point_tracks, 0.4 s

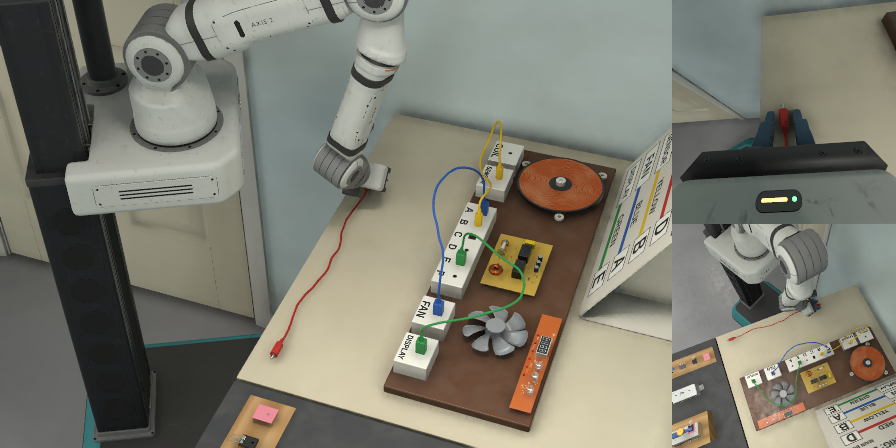R 67 -87 2175, 28 9 96, 93 22 -29, 25. Base. Camera 1399, -4 -75 -66
0: (353.0, 170.2, 2.061)
1: (358.7, 176.1, 2.182)
2: (380.4, 180.9, 2.169)
base: (0.000, 0.000, 0.000)

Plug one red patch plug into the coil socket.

0: (352.8, 170.2, 2.060)
1: (364.5, 177.5, 2.178)
2: (374.2, 179.7, 2.172)
